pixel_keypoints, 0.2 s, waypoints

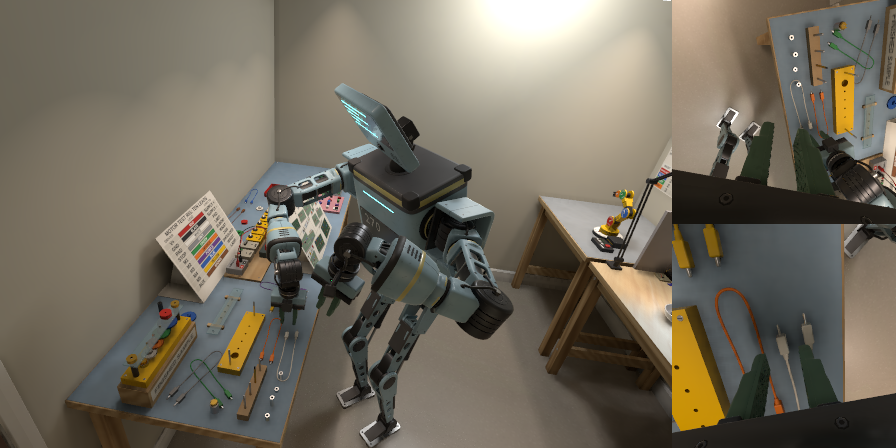R -162 328 1270, -8 87 49, 99 10 -2, 30. L -25 201 904, -30 77 56, -80 -52 30, 21. Base. Camera 995, 8 -87 -49

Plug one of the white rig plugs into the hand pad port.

R452602501445641501459643501 L504570500 B500500500
